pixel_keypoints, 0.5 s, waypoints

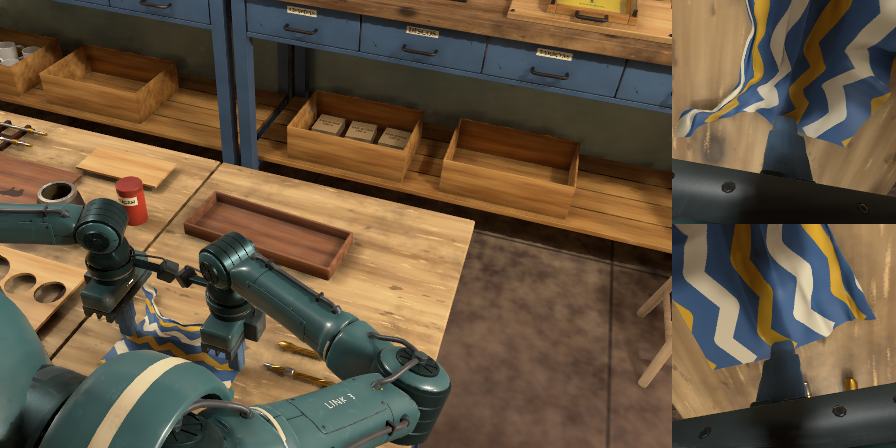R -151 209 1006, -4 77 64, 33 -59 74, 0. L -331 163 1050, -3 77 64, -32 60 -74, 0. Base. Camera 816, 4 -77 -63

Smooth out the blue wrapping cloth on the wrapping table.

R397623499 L274571501284659501291646501 B500500500
